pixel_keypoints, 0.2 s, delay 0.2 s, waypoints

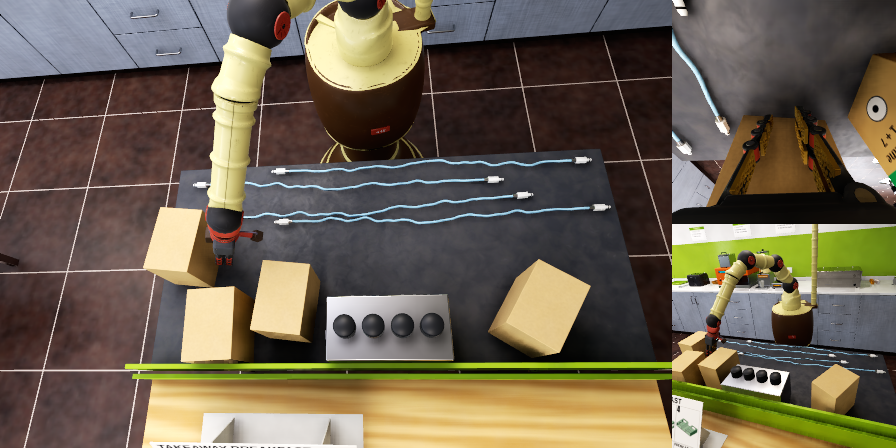R -315 82 1187, -24 37 90, 3 93 -37, 36. Base. Camera 1148, -11 -36 -93

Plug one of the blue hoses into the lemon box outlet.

R392515486393523487391551487 B501501501
